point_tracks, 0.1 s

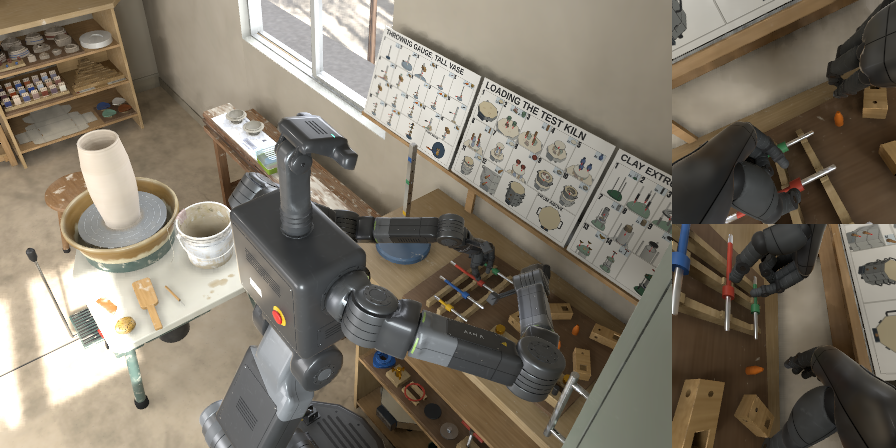R 550 190 1590, 52 58 62, -1 -72 69, 96, tips 15 -12 123, 21 106 124, 4 106 125, -13 107 122, -28 104 102. L 422 141 1687, 17 85 50, -76 44 -49, 15, tips 15 -25 124, 15 -68 126, 6 -44 74, -10 -40 66, -21 -40 59. Base. Camera 1315, 0 -74 -67
0: (524.1, 269.7, 1.515)
1: (543.9, 311.2, 1.550)
2: (533.4, 276.5, 1.630)
3: (0.015, -0.012, 0.123)
4: (0.021, 0.106, 0.124)
5: (0.004, 0.106, 0.125)
6: (-0.013, 0.107, 0.122)
7: (-0.028, 0.104, 0.102)
10: (480.4, 237.1, 1.627)
11: (478.3, 275.0, 1.679)
12: (486.1, 269.1, 1.696)
13: (0.015, -0.025, 0.124)
14: (0.015, -0.068, 0.126)
15: (0.006, -0.044, 0.074)
16: (-0.010, -0.040, 0.066)
17: (-0.021, -0.040, 0.059)
base: (0.000, 0.000, 0.000)

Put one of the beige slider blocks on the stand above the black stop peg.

0: (524.2, 269.6, 1.515)
1: (544.0, 311.1, 1.549)
2: (533.4, 276.4, 1.629)
10: (479.7, 239.5, 1.633)
11: (477.5, 277.3, 1.685)
12: (485.4, 271.4, 1.702)
15: (0.006, -0.044, 0.075)
16: (-0.010, -0.041, 0.066)
